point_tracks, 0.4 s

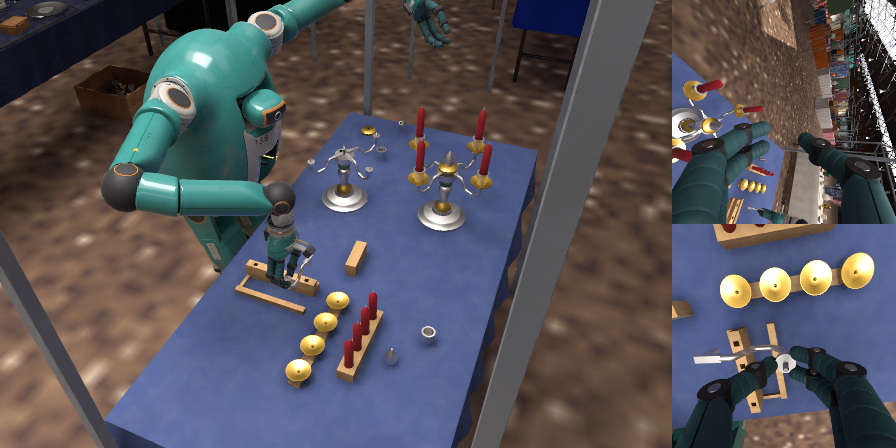R -116 124 1339, 1 75 66, -49 58 -65, 11, tips 0 -15 144, 12 14 146, -12 12 146. L 279 -487 1470, 49 82 -31, 0 -35 -94, 30, tips 0 24 145, 12 -23 147, -12 -23 146. Base. Camera 1883, -2 -75 -66
0: (281.7, 238.0, 1.260)
1: (289.1, 271.5, 1.349)
2: (281.9, 279.8, 1.329)
3: (0.000, -0.015, 0.144)
4: (0.012, 0.014, 0.146)
5: (-0.012, 0.012, 0.146)
10: (417.9, 2.0, 1.507)
11: (444.5, 27.8, 1.446)
12: (441.2, 40.6, 1.493)
13: (0.000, 0.024, 0.145)
14: (0.012, -0.023, 0.147)
15: (-0.012, -0.023, 0.146)
base: (0.000, 0.000, 0.000)

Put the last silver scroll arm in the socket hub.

0: (279.5, 201.3, 1.203)
1: (286.5, 240.5, 1.288)
2: (279.8, 244.9, 1.277)
3: (0.000, 0.008, 0.132)
4: (0.012, -0.003, 0.138)
5: (-0.012, -0.005, 0.139)
10: (417.9, 1.9, 1.507)
11: (444.5, 27.6, 1.446)
12: (441.1, 40.6, 1.494)
14: (0.012, -0.023, 0.146)
